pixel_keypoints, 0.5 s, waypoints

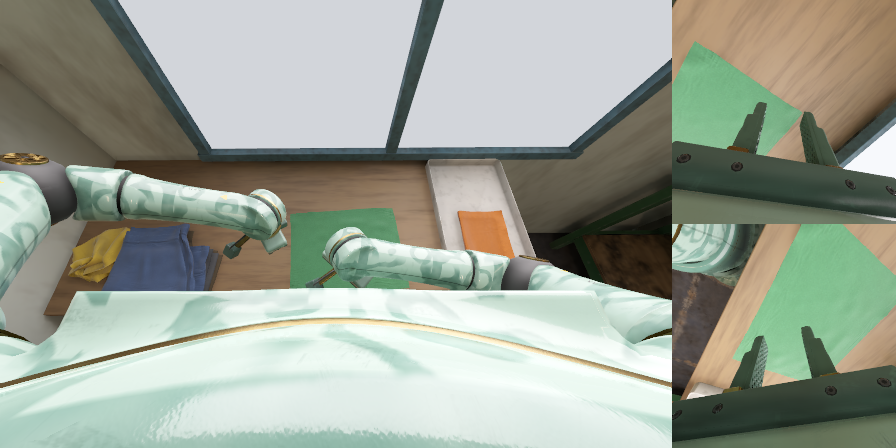R 25 118 624, -1 32 95, -74 -64 21, 40. L -172 28 651, -17 21 96, -50 -86 11, 40. Base. Head 0 64. Camera 1577, 0 -44 -90

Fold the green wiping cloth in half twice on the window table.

R467545441485572451461561444 L429433526427462515447475517 B500500500
